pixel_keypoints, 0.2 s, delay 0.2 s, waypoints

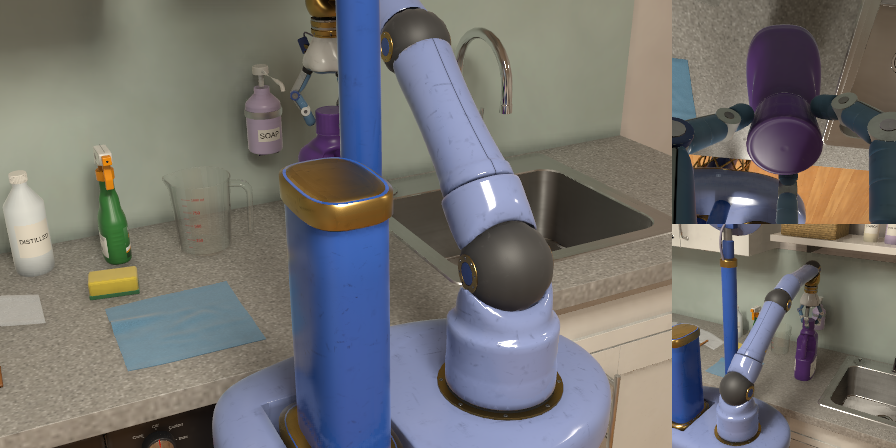R -8 -188 1523, 3 91 42, 100 -3 0, 56, tips 0 -36 145, 36 12 145, -28 21 145. Camera 719, -3 -91 -41

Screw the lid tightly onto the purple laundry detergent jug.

R491215492460318492528315492t500478501i515517501m478508501
